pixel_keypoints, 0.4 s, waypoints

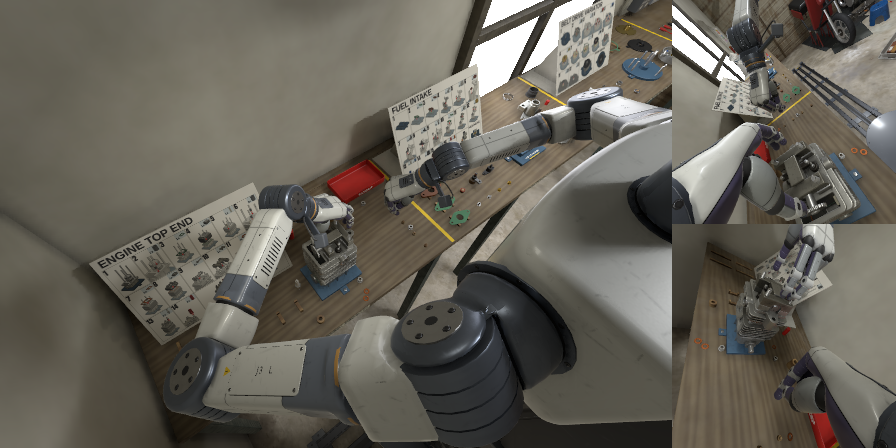R 169 -35 946, 0 54 84, -100 -3 3, 0, tips 11 54 120, 19 41 120, 6 45 63, -10 43 56, -22 42 51. L -10 20 830, 0 53 85, -81 50 -31, 83, tips 15 4 124, 24 -95 125, 6 -95 125, -10 -42 58, -22 -41 52. Base. Camera 950, 0 -54 -84

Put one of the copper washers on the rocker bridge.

R564440500t506506498i501496498m500500500r500499501l500500500 L474486447462547449490509457t500498500i500500500m500500500r500502508l501502506 B500500500
